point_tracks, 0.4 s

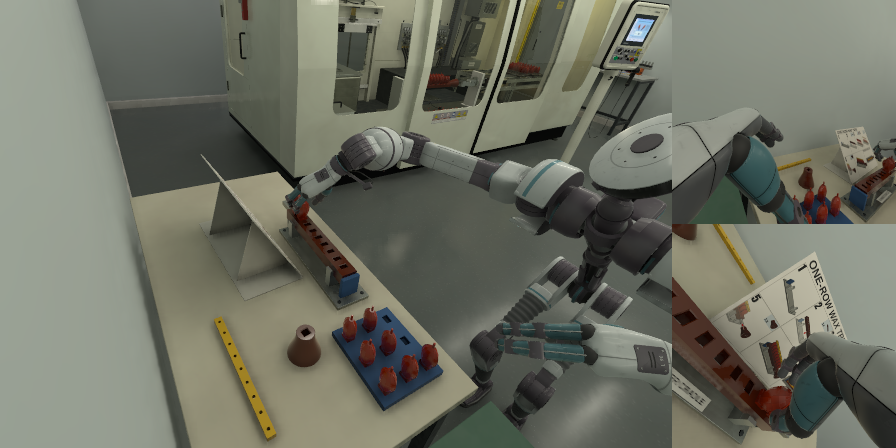R -99 -66 1131, -35 45 82, -84 24 -49, 52, tips 21 22 153, 34 94 155, 8 94 155. L 323 185 566, -55 15 82, 83 21 52, 119, tips 21 14 152, 30 -130 154, 6 -130 154. Base. Camera 769, 9 -81 -58
0: (316.0, 182.9, 1.032)
1: (314.5, 200.6, 1.148)
2: (295.2, 205.2, 1.113)
3: (0.021, 0.022, 0.153)
4: (0.034, 0.094, 0.155)
5: (0.008, 0.094, 0.155)
10: (622.1, 346.4, 0.467)
11: (553.3, 337.4, 0.601)
12: (507.7, 334.1, 0.530)
13: (0.021, 0.014, 0.152)
14: (0.030, -0.130, 0.154)
15: (0.006, -0.130, 0.154)
base: (0.000, 0.000, 0.000)

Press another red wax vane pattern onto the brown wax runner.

0: (329.7, 177.6, 0.976)
1: (323.4, 196.6, 1.091)
2: (305.4, 203.0, 1.050)
5: (0.009, 0.094, 0.155)
10: (622.1, 346.3, 0.467)
11: (553.3, 337.3, 0.601)
12: (507.7, 334.0, 0.530)
